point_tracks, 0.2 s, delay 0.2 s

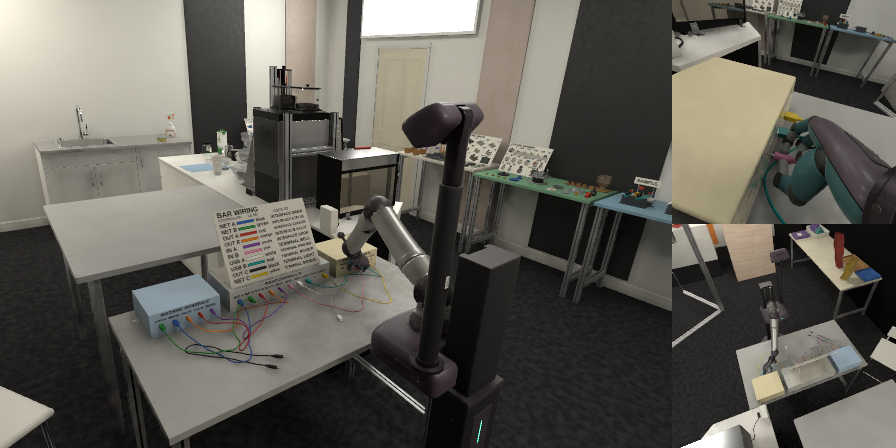R 81 210 1960, -31 69 65, 80 -18 57, 1, tips 18 34 106, 21 55 108, 7 45 63, -10 43 56, -22 41 50. Base. Camera 901, 4 -94 -34
0: (361.7, 251.6, 1.882)
1: (350.7, 268.8, 1.954)
2: (354.3, 267.7, 1.966)
3: (0.018, 0.034, 0.106)
4: (0.021, 0.055, 0.108)
5: (0.007, 0.045, 0.063)
6: (-0.010, 0.043, 0.056)
7: (-0.022, 0.041, 0.050)
base: (0.000, 0.000, 0.000)

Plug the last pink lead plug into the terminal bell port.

0: (361.3, 251.4, 1.882)
1: (350.5, 268.6, 1.955)
2: (353.8, 267.5, 1.967)
3: (0.020, 0.047, 0.098)
4: (0.023, 0.038, 0.096)
7: (-0.021, 0.041, 0.051)
